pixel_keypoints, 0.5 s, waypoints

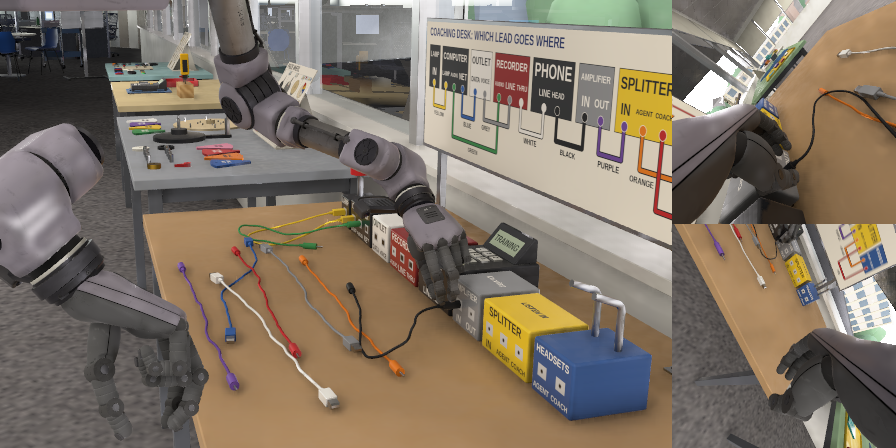R -169 175 752, 13 99 -9, 84 -6 54, 29, tips 15 25 124, 22 69 125, 5 69 126, -11 40 67, -27 38 59. L 159 106 1288, 24 97 9, -23 -3 97, 29, tips 15 -25 125, 22 -68 126, 5 -69 126, -11 -40 66, -27 -38 59. Base. Camera 1291, 0 -97 -26

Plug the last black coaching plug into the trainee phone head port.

R298590500288794502335781499t500500500i500500500r500500501l500500500 L565454507561562516579571517t500500500i499500500m500500500r500499500l500500500 B500500500
